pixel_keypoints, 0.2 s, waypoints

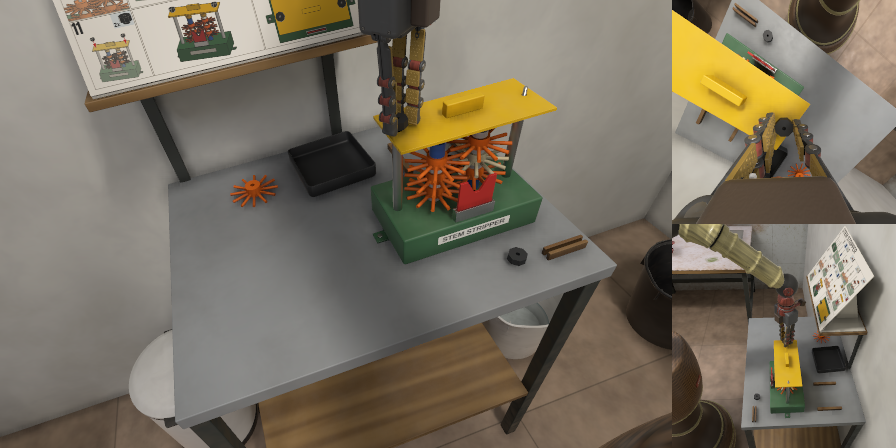R 86 -152 573, 11 70 71, -59 62 -52, 27. Base. Camera 545, -11 -70 -71

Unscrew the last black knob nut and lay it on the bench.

R560202499564326498555347500 B500500500
